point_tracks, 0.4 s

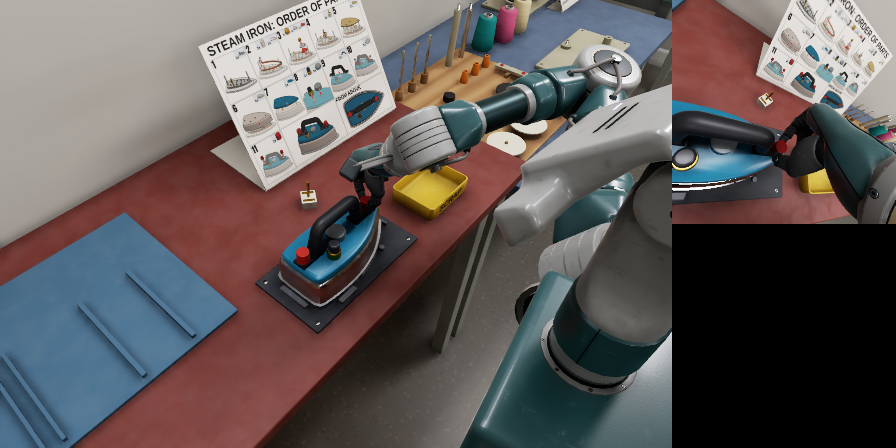R 54 -42 872, 0 68 73, -47 -65 60, 7, tips 16 32 124, 15 62 125, 7 45 63, -10 43 56, -21 42 50. Base. Camera 707, 0 -69 -72
0: (369.4, 143.6, 0.784)
1: (369.8, 203.5, 0.864)
2: (362.0, 194.0, 0.880)
3: (0.016, 0.032, 0.124)
4: (0.015, 0.062, 0.125)
5: (0.007, 0.045, 0.063)
6: (-0.010, 0.043, 0.056)
7: (-0.021, 0.042, 0.050)
base: (0.000, 0.000, 0.000)

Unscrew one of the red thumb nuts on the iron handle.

0: (369.3, 143.2, 0.784)
1: (369.9, 201.3, 0.867)
2: (361.7, 195.4, 0.877)
3: (0.016, 0.041, 0.122)
4: (0.016, 0.054, 0.123)
5: (0.007, 0.045, 0.062)
6: (-0.010, 0.042, 0.056)
